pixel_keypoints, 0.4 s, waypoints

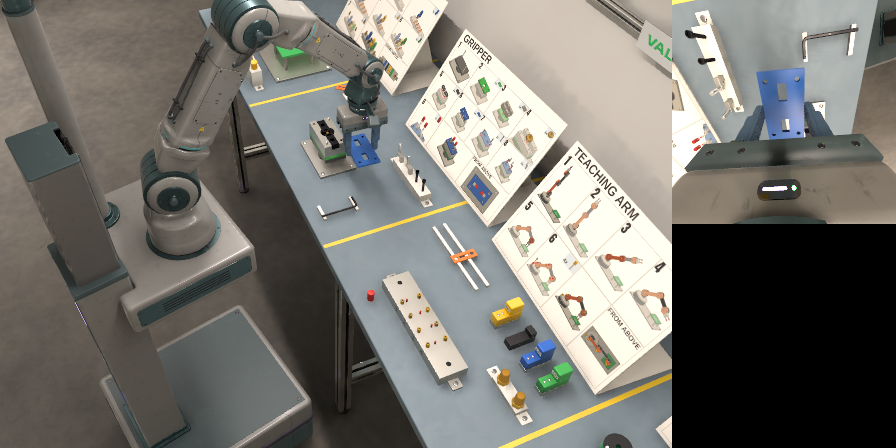R 61 -187 1586, 1 67 74, -94 25 -22, 57. Base. Camera 1160, 0 -67 -74

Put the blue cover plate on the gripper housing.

R496289530509343529484353529 B500500500
